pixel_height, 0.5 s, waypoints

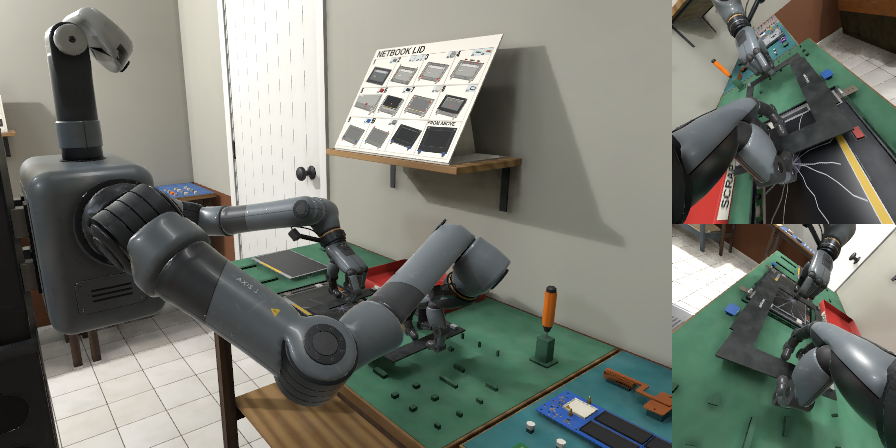R 161 468 865, -10 100 -1, -43 -3 90, 14, tips 17 25 108, 26 66 110, 6 45 63, -14 43 57. L 14 469 1076, -3 100 -8, -70 4 71, 14, tips 18 -25 108, 26 -66 110, 6 -45 64, -14 -42 57. Base. Camera 502, 0 25 97, 100 2 0

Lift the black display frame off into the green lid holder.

R475367034500500500486t502510497i499486493m500500500r500500500 L381316034500500500486t501489496i499513494m500500500r500501500
